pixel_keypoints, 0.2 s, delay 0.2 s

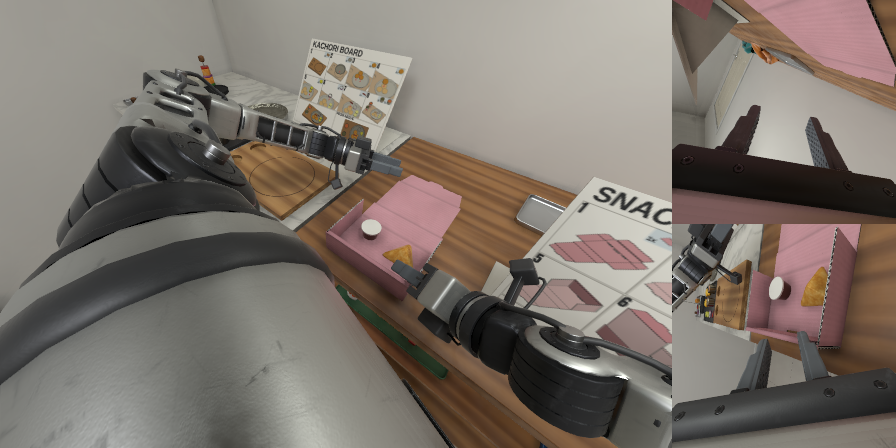R 122 85 382, -32 -21 92, 74 56 38, 33. L 149 -142 557, 96 29 -3, 18 -53 83, 56. Base. Head 56 49. Camera 1288, 0 -65 -76

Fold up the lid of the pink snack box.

R628610591550564527571556543 L510402530549419565559405551 B500500500
